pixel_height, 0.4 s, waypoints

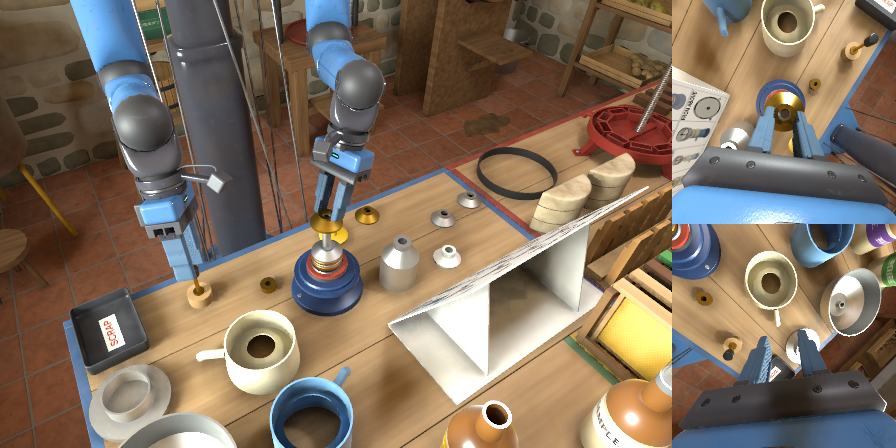R -224 554 487, 15 94 -31, 2 -31 -95, 39. L -8 564 629, -21 94 -26, -78 0 63, 28. Base. Camera 776, 0 69 72, 100 -1 0

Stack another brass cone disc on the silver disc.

R188263223 L329226167500500500472 B500500500
